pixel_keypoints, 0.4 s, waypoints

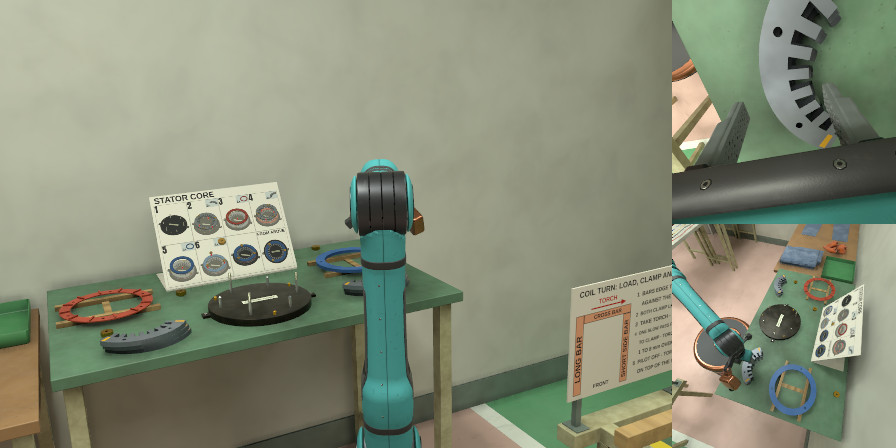R 126 116 1825, 4 97 24, -44 -19 88, 70. Base. Camera 641, -5 -97 -24

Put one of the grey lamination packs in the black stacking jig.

R542521507551589508535576507 B500500500
